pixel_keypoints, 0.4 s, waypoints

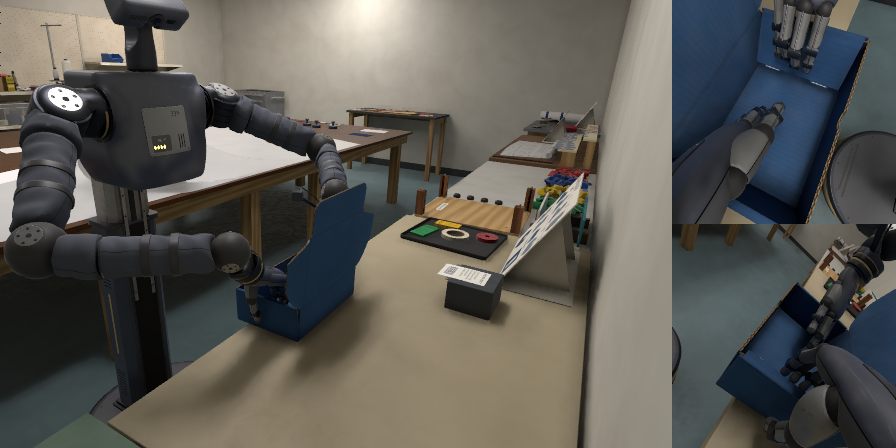R -154 188 953, 1 91 40, 46 -36 81, 54, tips 16 20 124, 21 89 125, 4 88 125, -12 83 122, -28 90 109. L -92 123 1136, -52 65 55, -22 -73 65, 30, tips 56 -104 74, 27 -143 97, 4 -154 102, -18 -145 97, -40 -123 85. Base. Camera 1347, 3 -94 -34

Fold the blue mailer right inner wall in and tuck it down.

R426559498419644497437621492t499503500i500500500m500499500r500499500l500500500 L489539508463566507465583519t500500500m491512511r490509507l500501500 B500500500
